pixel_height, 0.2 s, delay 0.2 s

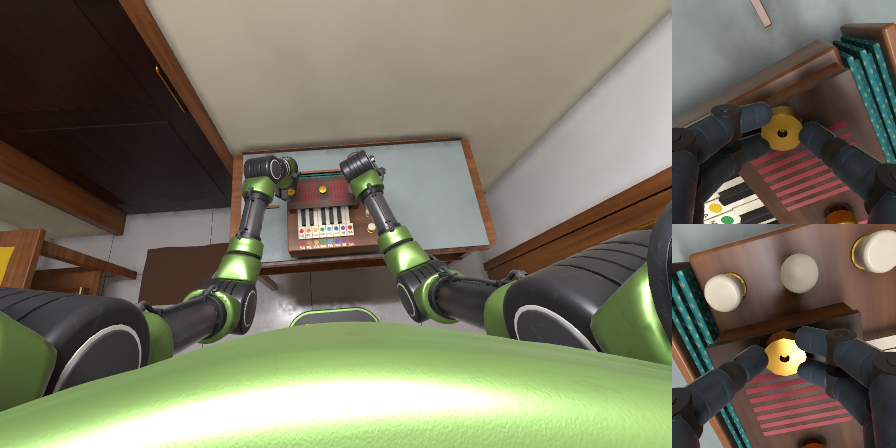R 63 880 476, 1 100 -1, -7 -1 -100, 17, tips 0 -19 145, 12 16 145, -12 15 146. L -150 881 459, 0 100 -1, 49 1 87, 17, tips 0 18 145, 12 -16 146, -12 -16 146. Base. Camera 1044, 0 93 36, 100 0 0

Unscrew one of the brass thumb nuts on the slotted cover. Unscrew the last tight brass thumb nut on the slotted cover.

R354186164501493500485t500512496i500495498m500494498 L290190164501493500485t500488496i500506498m500506498 B500500500
